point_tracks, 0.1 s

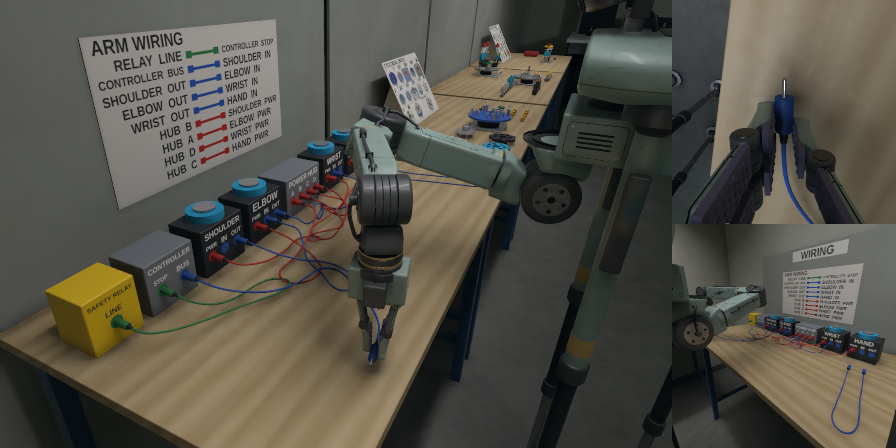R 63 185 725, 0 89 46, -97 -11 21, 12. Base. Camera 547, 0 -89 -46
0: (378.1, 276.9, 0.670)
1: (384.8, 341.8, 0.722)
2: (364.5, 338.3, 0.729)
base: (0.000, 0.000, 0.000)

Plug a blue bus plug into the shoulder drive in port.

0: (360.7, 244.7, 0.677)
1: (364.5, 311.4, 0.729)
2: (352.8, 307.9, 0.737)
